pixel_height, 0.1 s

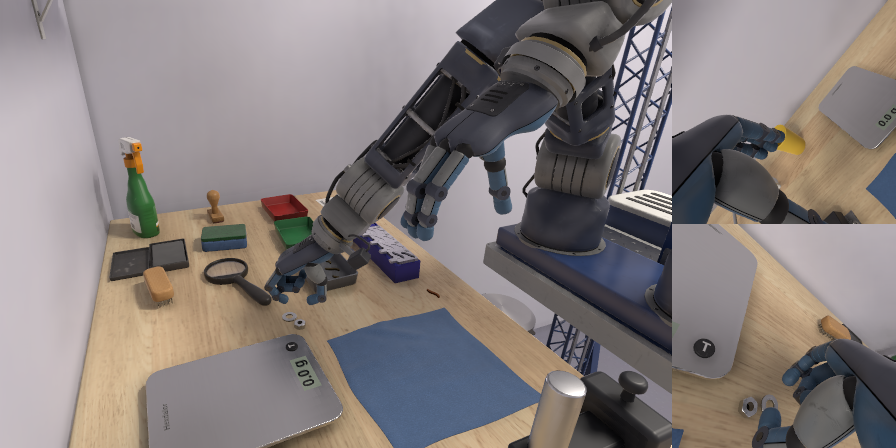R -58 393 558, 0 100 0, -100 0 7, 16, tips 14 20 91, 14 60 91, 5 37 63, -9 34 55. L 114 150 358, 0 100 0, 93 0 38, 81, tips 13 10 103, 18 -89 104, 3 -89 105, -11 -90 102. Camera 436, 0 42 91, 100 -1 0

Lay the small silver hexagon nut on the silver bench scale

R298310029500500500501t500500500i500500499m500500500r500500500 L459211286500500500500
